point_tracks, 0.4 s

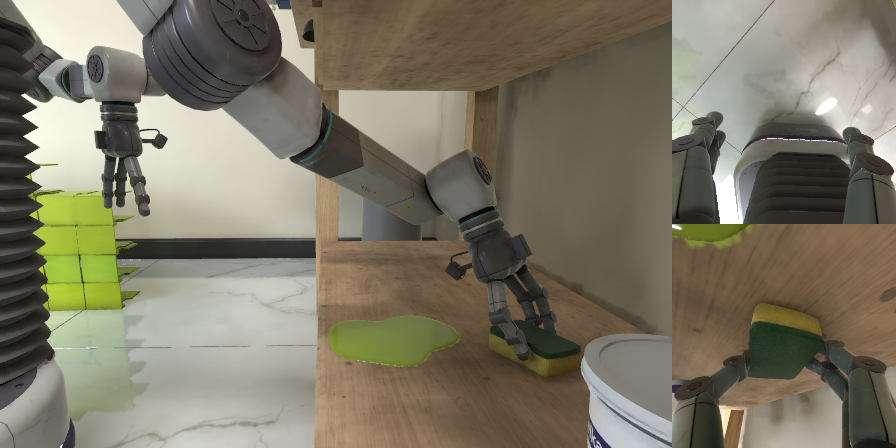R 266 152 538, 36 92 -19, 71 -13 70, 56, tips 0 -41 146, 12 34 147, -12 30 147. L -389 -37 741, 0 98 18, 73 13 -67, 126, tips 0 75 145, 12 -74 147, -12 -74 147. Camera 278, 0 -98 -18
0: (493.1, 252.8, 0.560)
1: (520.6, 344.6, 0.511)
2: (540.8, 326.3, 0.564)
3: (0.000, -0.041, 0.146)
4: (0.012, 0.034, 0.147)
5: (-0.012, 0.030, 0.147)
10: (120.7, 137.3, 0.719)
11: (142.7, 206.9, 0.692)
12: (113.2, 199.6, 0.790)
13: (0.000, 0.075, 0.145)
14: (0.012, -0.074, 0.147)
15: (-0.012, -0.074, 0.147)

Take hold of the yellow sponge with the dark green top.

0: (473.5, 221.9, 0.567)
1: (499.5, 309.1, 0.520)
2: (520.2, 295.2, 0.569)
3: (0.000, -0.038, 0.145)
4: (0.012, 0.029, 0.146)
5: (-0.012, 0.027, 0.146)
10: (120.7, 137.3, 0.719)
11: (142.7, 206.8, 0.692)
12: (113.2, 199.6, 0.790)
